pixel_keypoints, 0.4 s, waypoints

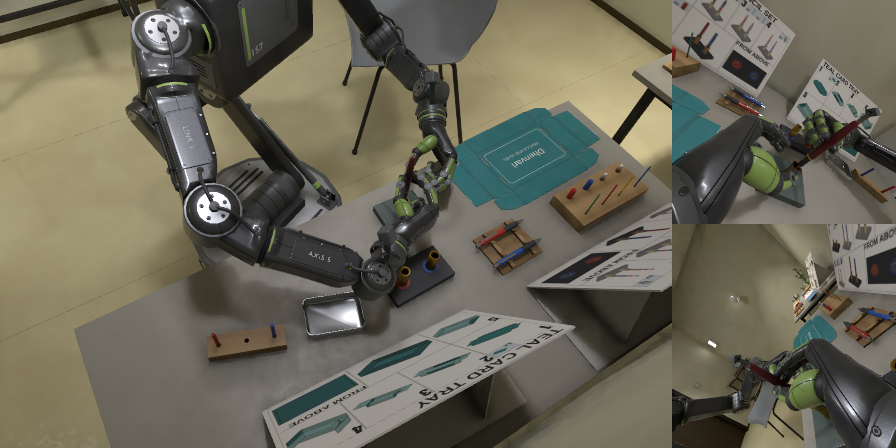R 143 -84 972, -13 -83 54, 99 -10 9, 9, tips 15 34 125, 24 58 126, 7 58 126, -10 43 56, -22 42 51. L 173 -91 1040, -61 78 -17, -78 -54 31, 34, tips 15 -22 124, 23 -71 126, 6 -71 125, -10 -40 66, -22 -39 59. Base. Camera 1640, 3 -54 -84

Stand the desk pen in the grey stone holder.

R586512500567435500577434500t501513496i499494498m499492496r500501500l501499500 L612366501569421502593442500t500501500i500499500m500499500r500500500l500500500 B500500501
